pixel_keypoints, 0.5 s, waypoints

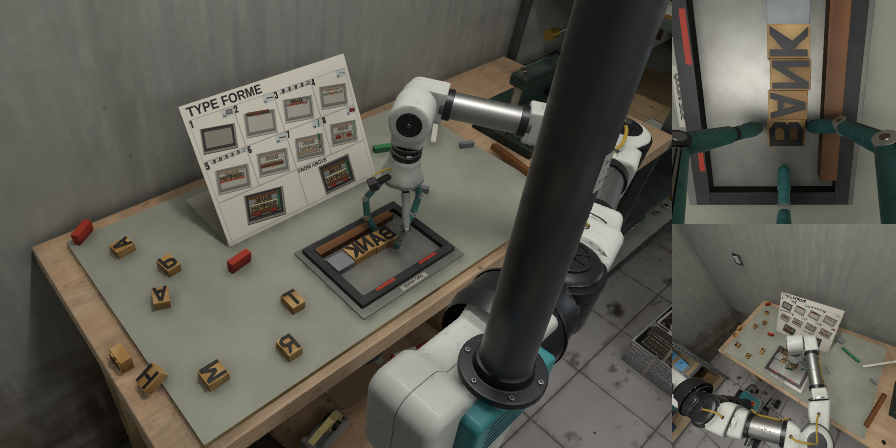R 121 19 1210, -6 74 67, -17 -67 73, 57, tips 0 -34 199, 32 17 199, -29 17 199. Base. Camera 854, 5 -74 -67

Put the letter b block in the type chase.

R562428481560515481551476485t500500500i507507501m500500500 B500500500
